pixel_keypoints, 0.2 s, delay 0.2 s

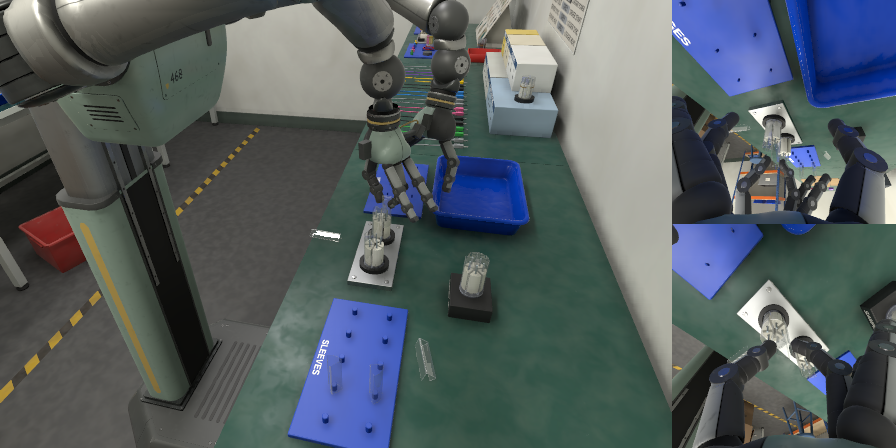R 98 -51 847, 9 85 52, 62 36 -69, 15, tips 0 -18 145, 23 99 133, 0 15 147, -23 93 137. L 184 -103 932, -20 93 30, 80 33 -50, 105, tips 0 62 145, 23 -102 129, 0 -61 147, -23 -102 129. Base. Camera 568, -3 -81 -58

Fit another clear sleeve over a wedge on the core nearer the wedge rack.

R547378504545461498552465510t500502499i500500500m500496499r500504496 L598345500611441498557416502t500500500i500500500m500499500r500500500 B500500500
